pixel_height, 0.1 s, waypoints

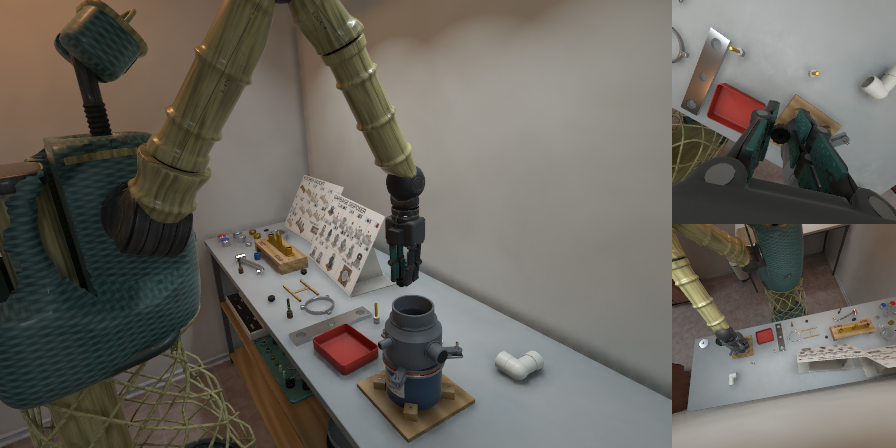R 139 429 859, -2 100 2, 74 3 -68, 24. Base. Camera 667, -2 32 95, 100 7 0

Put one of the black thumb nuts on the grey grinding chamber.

R413271253500485500488 B500500500
